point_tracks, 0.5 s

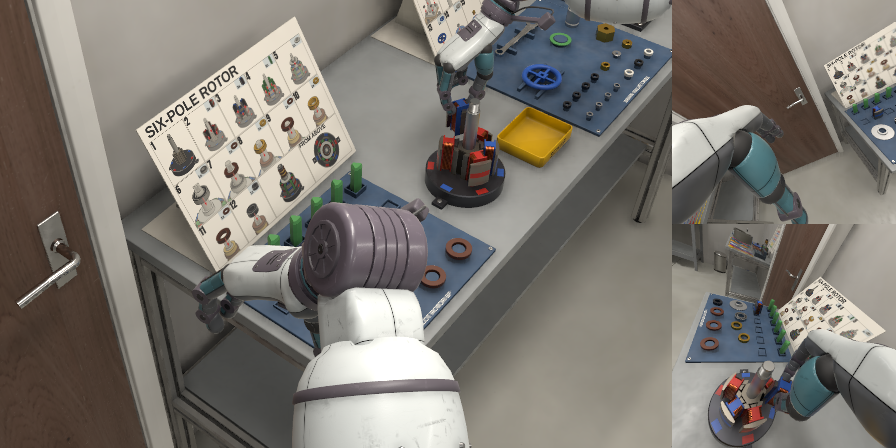R 236 -228 1744, 3 77 64, -94 23 -24, 9, tips 21 38 153, 23 79 154, 9 55 79. L -64 123 1005, 0 70 72, 86 37 -36, 119, tips 21 14 152, 30 -130 154, 6 -130 154. Camera 1242, 0 -70 -72
0: (463.9, 45.6, 1.668)
1: (467.0, 100.7, 1.748)
2: (453.0, 103.8, 1.741)
3: (0.021, 0.038, 0.153)
4: (0.023, 0.079, 0.154)
5: (0.009, 0.055, 0.079)
10: (270.6, 262.4, 0.919)
11: (330.5, 363.1, 0.980)
12: (223.7, 310.4, 1.030)
13: (0.021, 0.014, 0.152)
14: (0.030, -0.130, 0.154)
15: (0.006, -0.130, 0.154)

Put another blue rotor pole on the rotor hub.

0: (467.5, 51.8, 1.672)
1: (466.7, 106.8, 1.752)
2: (457.1, 108.7, 1.747)
3: (0.024, 0.058, 0.146)
4: (0.026, 0.059, 0.148)
10: (271.4, 262.5, 0.918)
11: (331.3, 363.4, 0.979)
12: (224.4, 310.5, 1.029)
